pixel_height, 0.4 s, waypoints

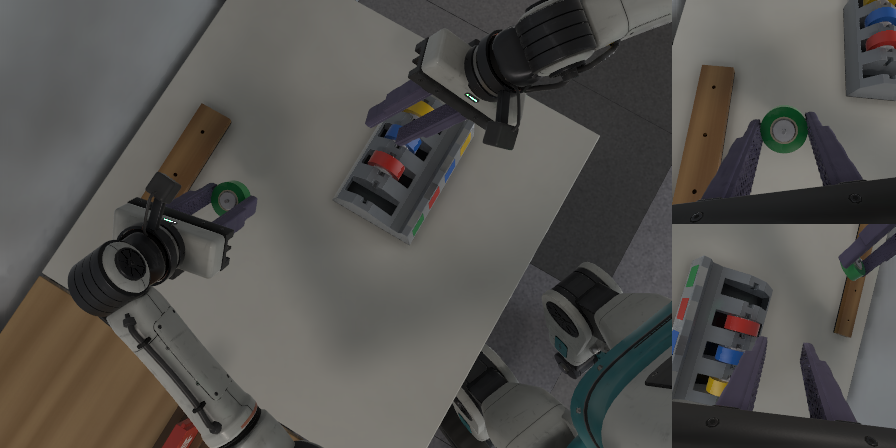R 64 819 273, -55 83 -6, -80 -50 34, 38. L -148 877 189, 31 82 48, 93 -16 -34, 49. Base. Camera 971, -1 98 18, 100 1 0

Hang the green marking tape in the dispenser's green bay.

R391118163513453511500 L299167115528540488490 B500500500
